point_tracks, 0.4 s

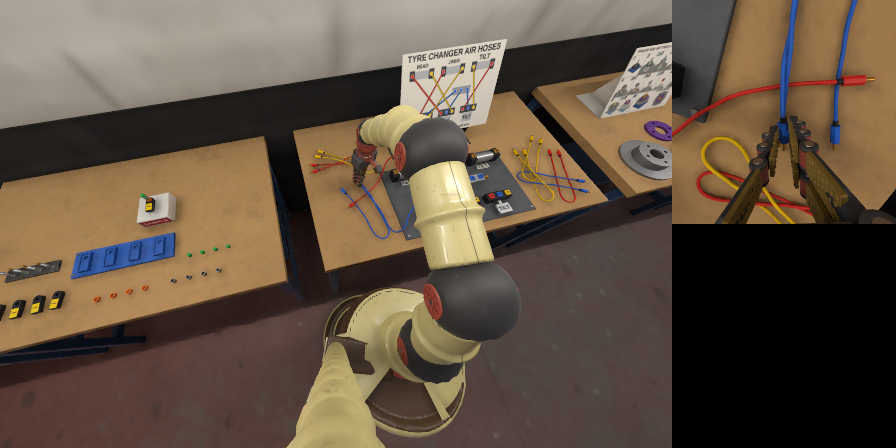R 104 -195 995, -2 39 92, -78 57 -26, 12. Base. Camera 863, 0 -42 -91
0: (362.0, 161.7, 0.885)
1: (361.1, 177.2, 0.999)
2: (355.7, 180.9, 0.991)
base: (0.000, 0.000, 0.000)

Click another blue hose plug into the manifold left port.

0: (368.7, 159.8, 0.899)
1: (366.6, 176.3, 1.011)
2: (362.6, 177.7, 1.008)
